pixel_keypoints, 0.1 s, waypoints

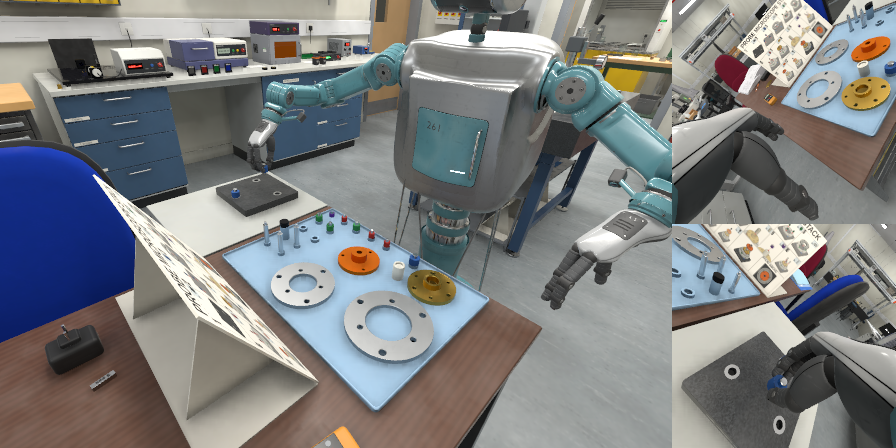R -225 -179 1053, -2 85 53, -62 41 -67, 15, tips 16 30 124, 25 60 126, 7 61 126. L 385 101 539, -3 84 54, 92 -19 34, 96, tips 15 12 123, 21 -106 124, 4 -106 125. Base. Camera 514, 3 -85 -53

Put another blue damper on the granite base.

R420355521426409515421412525t502519494i498490497m499491496 L772497503762580500713607499
